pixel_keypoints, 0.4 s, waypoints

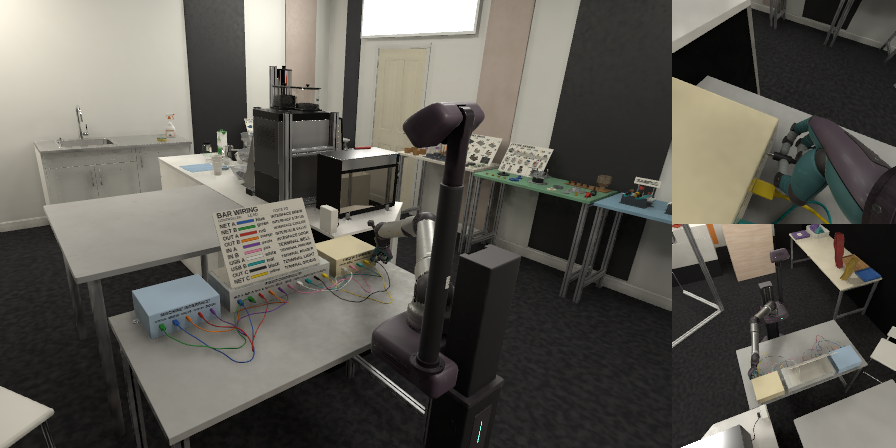R 186 184 2036, -47 76 45, 74 6 67, 1, tips 17 35 106, 21 55 109, 7 45 62, -10 44 55, -22 42 50. Base. Camera 901, 4 -94 -34

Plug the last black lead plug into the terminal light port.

R549528501536554503538555499t504517490i501483488m500500501r500499500l500500501 B500500500
